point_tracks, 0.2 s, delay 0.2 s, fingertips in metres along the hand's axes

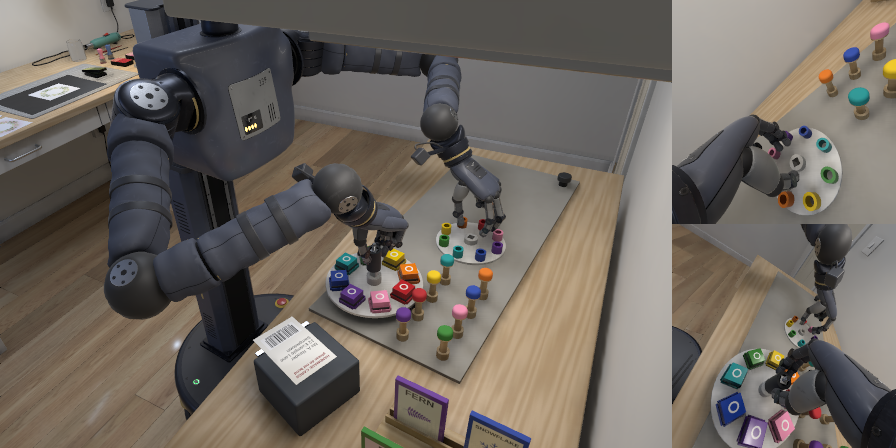R 68 52 927, 1 79 61, 72 -43 55, 19, tips 15 30 124, 23 64 125, 6 63 125, -10 43 56, -22 42 51. L 284 0 1058, 4 82 58, -78 -33 53, 38, tips 16 -20 124, 24 -73 126, 6 -73 125, -10 -40 66, -21 -39 60. Base. Camera 1479, -4 -82 -58
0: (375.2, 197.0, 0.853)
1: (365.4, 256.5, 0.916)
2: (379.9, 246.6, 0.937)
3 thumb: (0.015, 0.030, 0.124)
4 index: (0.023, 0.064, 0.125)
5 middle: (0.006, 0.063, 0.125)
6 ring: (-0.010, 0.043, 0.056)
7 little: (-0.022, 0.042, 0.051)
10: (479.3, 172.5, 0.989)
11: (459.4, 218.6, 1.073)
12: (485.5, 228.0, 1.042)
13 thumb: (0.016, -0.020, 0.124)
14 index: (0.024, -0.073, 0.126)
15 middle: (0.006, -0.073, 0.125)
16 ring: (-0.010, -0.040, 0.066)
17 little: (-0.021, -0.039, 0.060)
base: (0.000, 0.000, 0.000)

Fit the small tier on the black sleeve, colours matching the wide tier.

0: (374.8, 204.9, 0.863)
1: (368.0, 261.3, 0.929)
2: (376.8, 255.3, 0.942)
3 thumb: (0.016, 0.043, 0.121)
4 index: (0.023, 0.057, 0.123)
5 middle: (0.006, 0.058, 0.123)
6 ring: (-0.011, 0.044, 0.055)
10: (479.3, 172.4, 0.989)
11: (459.4, 218.5, 1.073)
12: (485.6, 228.0, 1.042)
13 thumb: (0.015, -0.020, 0.124)
